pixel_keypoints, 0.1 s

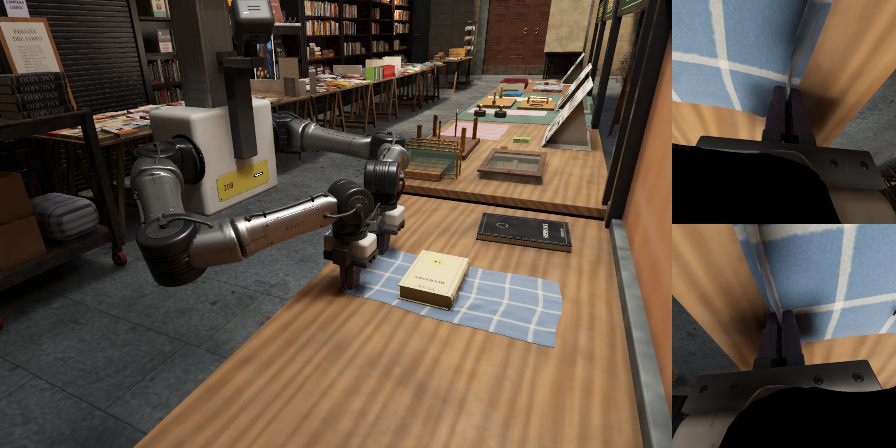R 30 115 882, 3 92 40, 88 17 -44, 2. L 107 55 1013, 3 91 40, -88 -17 44, 4. Camera 472, -3 -92 -40

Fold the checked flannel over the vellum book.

R513504500510581499516584502 L545462501538531502550535499
